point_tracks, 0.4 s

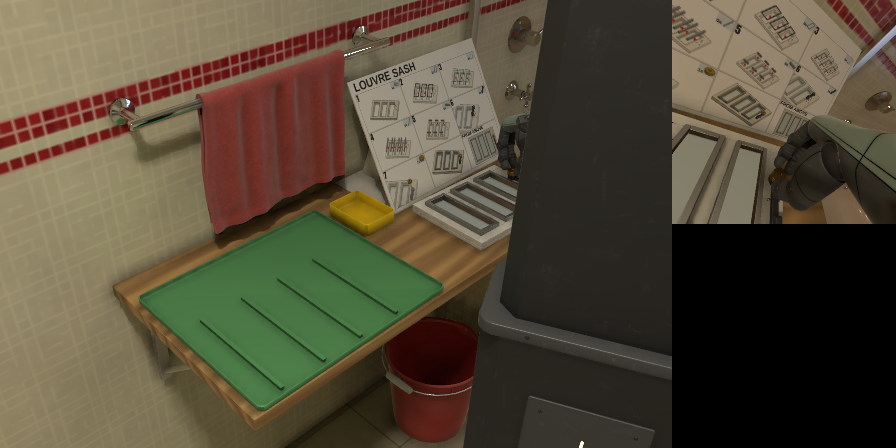R 410 -134 1618, 0 84 55, -32 -52 79, 16, tips 19 38 148, 31 74 150, 8 74 149, -13 50 70. Base. Camera 832, 0 -84 -55
0: (520.8, 116.9, 1.552)
1: (517.3, 168.5, 1.603)
2: (509.0, 161.3, 1.632)
3: (0.019, 0.038, 0.148)
4: (0.031, 0.074, 0.150)
5: (0.008, 0.074, 0.149)
6: (-0.013, 0.050, 0.070)
base: (0.000, 0.000, 0.000)

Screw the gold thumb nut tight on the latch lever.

0: (520.1, 117.8, 1.554)
1: (513.1, 167.8, 1.611)
2: (513.0, 163.4, 1.629)
3: (0.020, 0.042, 0.147)
4: (0.031, 0.071, 0.149)
5: (0.008, 0.073, 0.148)
6: (-0.013, 0.050, 0.071)
